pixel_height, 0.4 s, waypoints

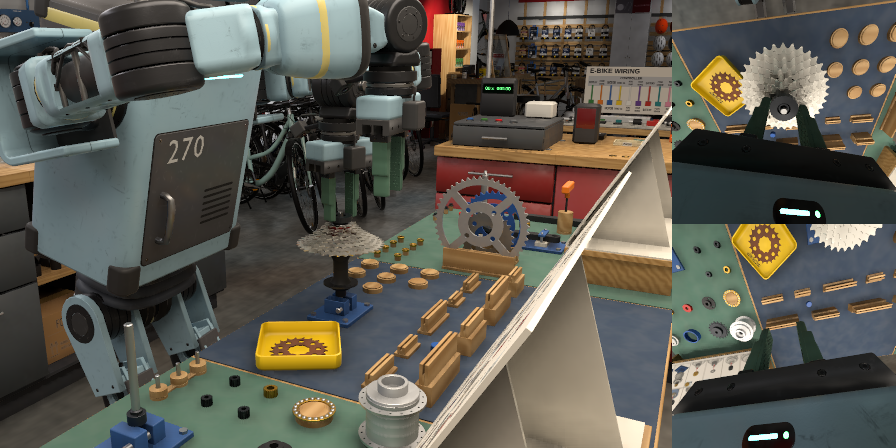R 71 179 878, 0 100 0, 46 0 89, 35. L 7 265 1072, 0 100 0, 74 0 67, 37. Camera 451, 0 26 97, 100 0 0

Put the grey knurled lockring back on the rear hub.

R387183272500500500510 L340211184500599500463
